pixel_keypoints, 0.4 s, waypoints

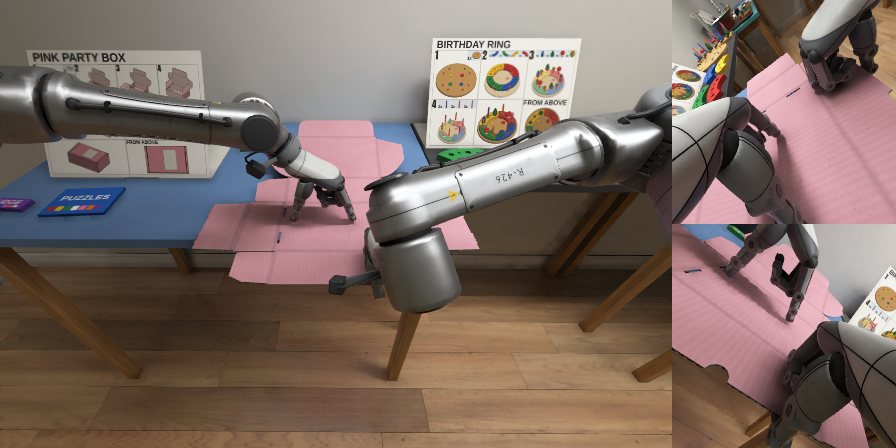R 70 89 535, 0 61 79, -1 -79 61, 3, tips 15 22 122, 21 36 82, 7 47 81, -11 43 71. L -26 -14 596, 0 75 67, -100 6 -7, 74, tips 9 10 133, 16 -112 134, 7 -47 81, -11 -43 72. Base. Head 0 41. Camera 1206, 0 -75 -66

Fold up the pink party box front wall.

R544514500536576503535563497t500500500i500500500m500500500r500500500 L484417509466493508507490506t500499500i500499500m500500501r500500500 B500500500
